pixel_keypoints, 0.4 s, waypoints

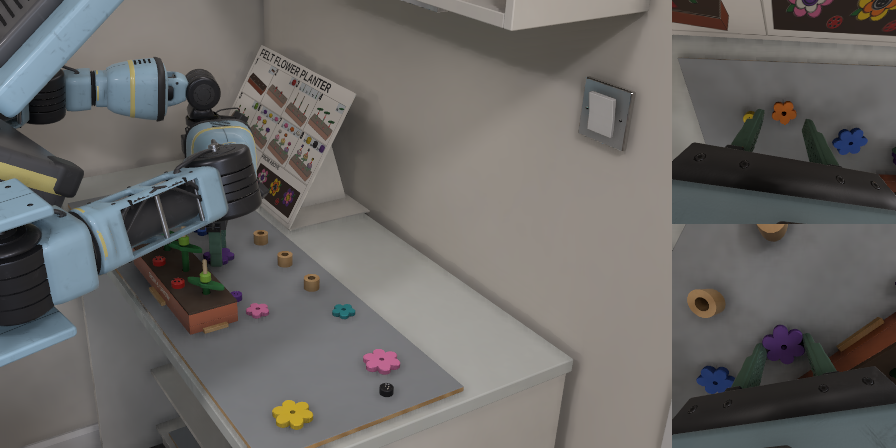R -218 52 1618, -1 90 44, 0 44 -90, 52. L -271 -81 1827, -1 90 44, 34 42 -84, 54. Base. Camera 784, 1 -90 -44

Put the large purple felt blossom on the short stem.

R378435494384512492380537495 B500500500
